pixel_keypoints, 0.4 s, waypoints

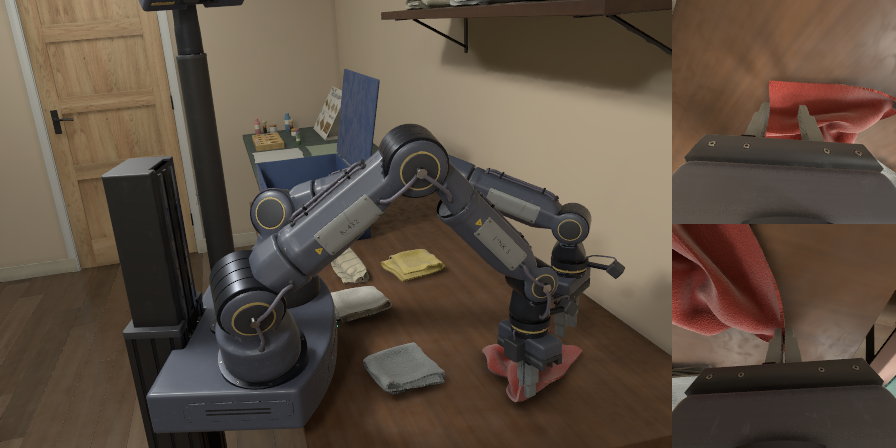R 351 301 1094, 8 94 33, 46 26 -85, 3. L 474 209 1229, 8 94 33, -67 29 -68, 41. Base. Camera 711, -8 -94 -33

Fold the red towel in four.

R694659496687742493695748499 L732584499724672501735655498 B500500500
